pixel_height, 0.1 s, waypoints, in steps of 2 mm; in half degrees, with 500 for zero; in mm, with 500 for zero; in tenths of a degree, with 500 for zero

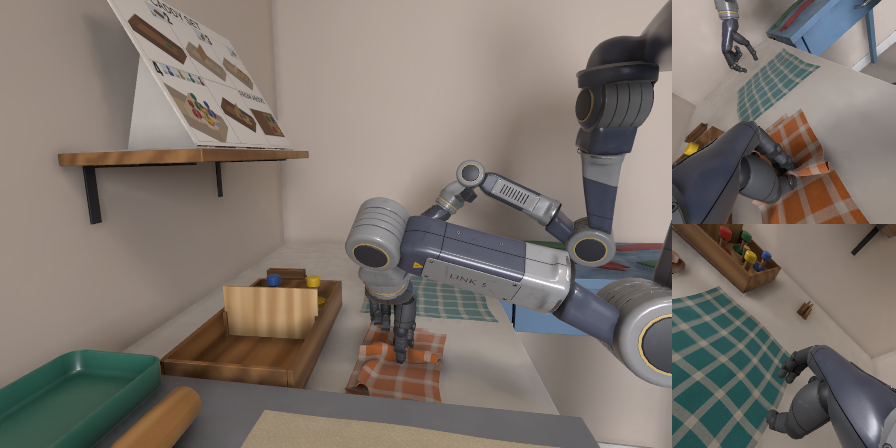R 211 260 948, 0 100 0, -100 0 7, 45, tips 15 17 124, 23 77 125, 6 77 125, -10 40 66, -22 40 59. L 95 298 562, 0 100 2, -28 2 -96, 0, tips 14 -32 125, 23 -46 124, 6 -48 125, -10 -40 66, -21 -39 59. Base. Camera 1114, -1 17 99, 100 3 0

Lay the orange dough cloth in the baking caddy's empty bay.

R422258427500500500499t500499500i501500500m500500500r500500500l500500500 L402349407500500500501t502480494i498505498m499508496r500500497l501500498 B501500500
